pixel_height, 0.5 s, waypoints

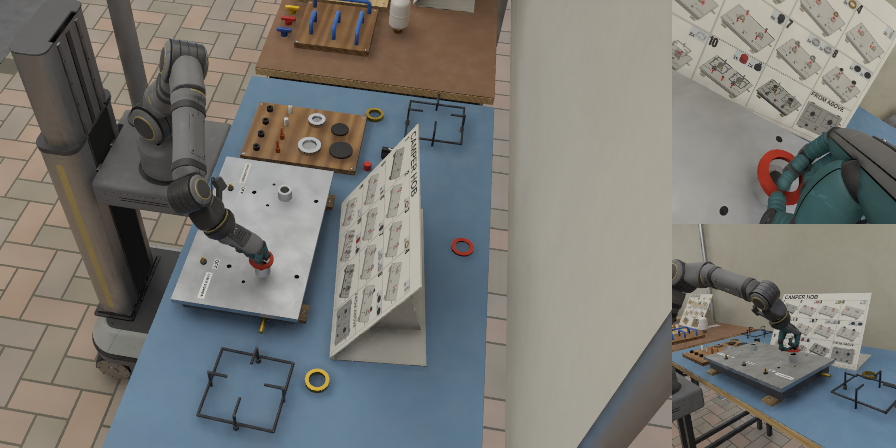R -137 1147 896, 1 98 20, 90 8 -42, 0, tips 15 30 91, 16 46 91, 5 38 54. Base. Camera 1229, 2 76 65, 100 -3 0

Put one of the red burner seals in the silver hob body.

R253260073504501496500t500504498i500497499m500500500
